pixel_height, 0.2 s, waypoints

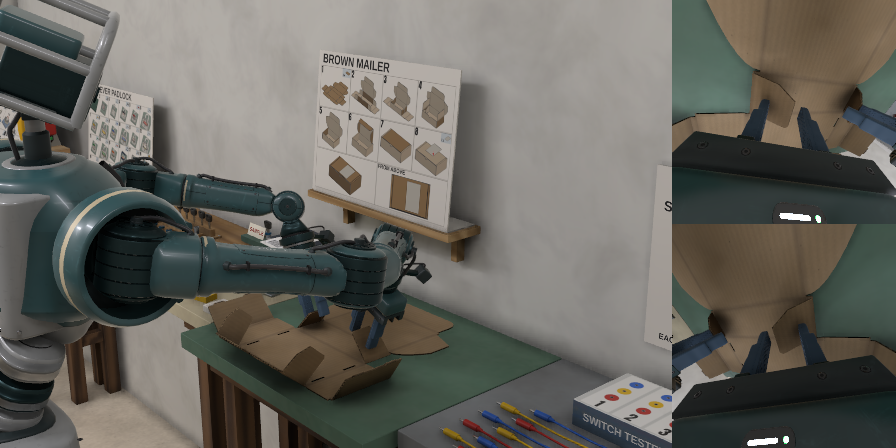R 34 724 1645, -24 92 31, 56 39 -73, 40. L -56 725 1758, 23 92 -30, 57 -38 -73, 41. Base. Camera 768, -1 30 95, 100 2 0

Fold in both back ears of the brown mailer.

R357336031508500507499 L321317033492500493499 B500500500
